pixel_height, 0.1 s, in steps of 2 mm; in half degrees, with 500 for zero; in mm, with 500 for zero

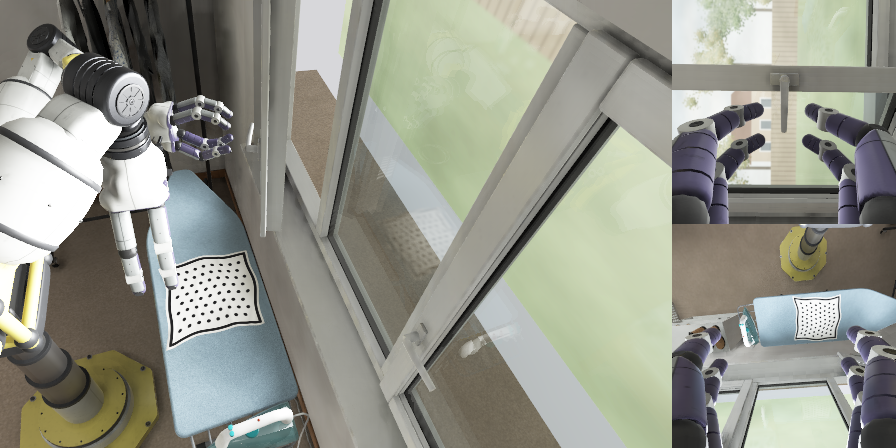R -281 722 549, 0 100 0, -30 0 95, 202, tips 29 -117 235, 29 116 235, -29 116 235, -29 -116 235. L -234 870 1091, 100 0 4, 0 100 0, 66, tips 29 46 234, 29 -46 234, -29 -46 234, -29 46 234. Camera 2259, 10 75 65, 99 -14 0

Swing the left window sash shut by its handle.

R151234768 L228131694500500500499t500499500i500501500m500501500r500499500
